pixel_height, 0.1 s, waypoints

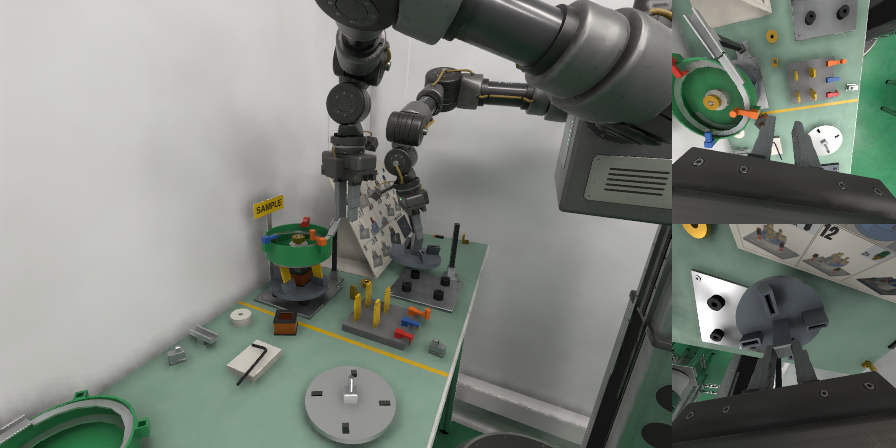R 229 320 878, 29 96 -2, -5 3 100, 24. L 24 200 661, 0 100 -1, 64 0 -77, 24. Base. Camera 442, 0 32 95, 100 -1 0

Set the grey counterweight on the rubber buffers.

R420234128499521497476 L347212242500500500500 B500500500
